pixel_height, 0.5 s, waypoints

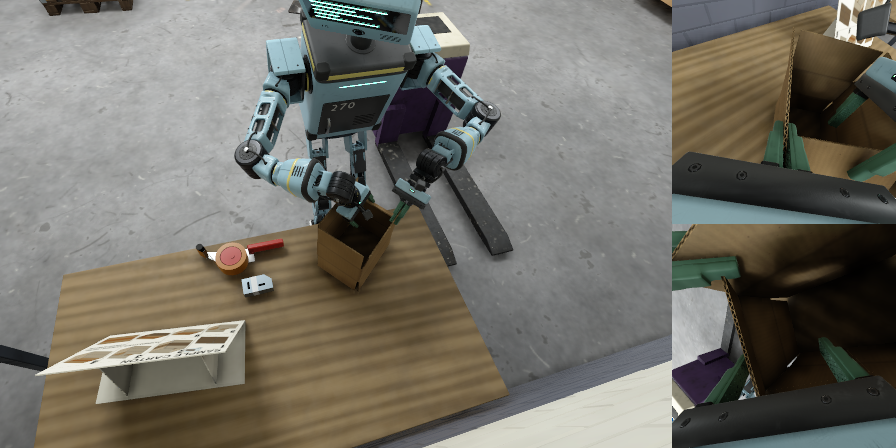R 141 906 622, 42 88 21, -53 43 -73, 91. L 238 871 572, -46 66 -59, -80 -1 61, 5. Base. Camera 1115, 5 84 53, 100 -5 0

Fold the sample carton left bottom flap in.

R356218193471497535516 L395220239499501497496 B500500500
